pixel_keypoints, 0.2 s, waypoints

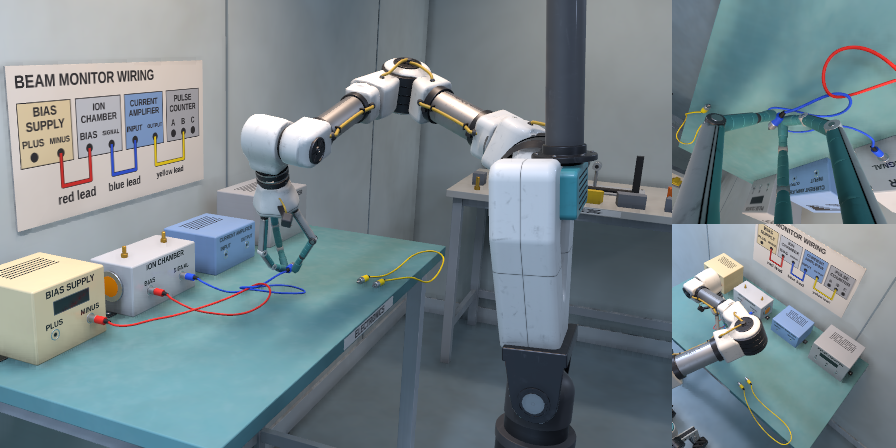R -101 85 1419, 6 80 59, -98 -7 19, 5, tips 0 -19 198, 1 2 198, -6 1 200. Base. Camera 525, 4 -97 -26

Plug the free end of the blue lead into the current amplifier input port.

R444488516455559518434558514t500519494i477485487m529485485 B500500500
